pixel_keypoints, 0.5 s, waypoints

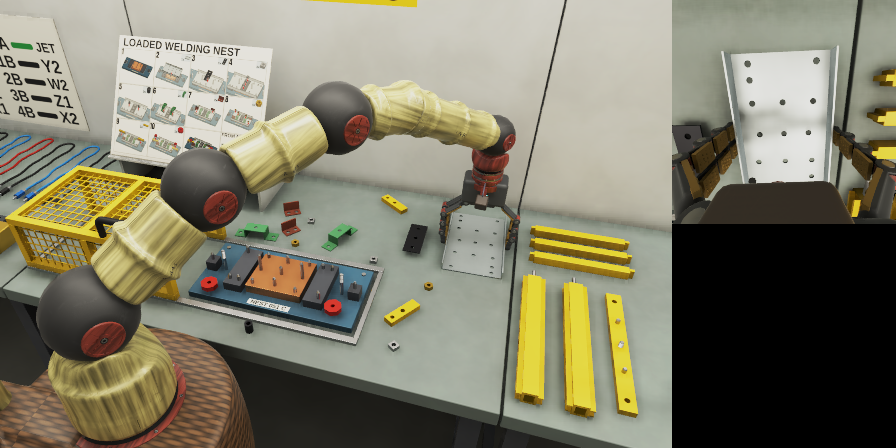R 324 43 1237, 2 80 60, 96 15 -24, 129. Camera 1603, -2 -80 -60

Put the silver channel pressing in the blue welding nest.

R634449479597504486657525475
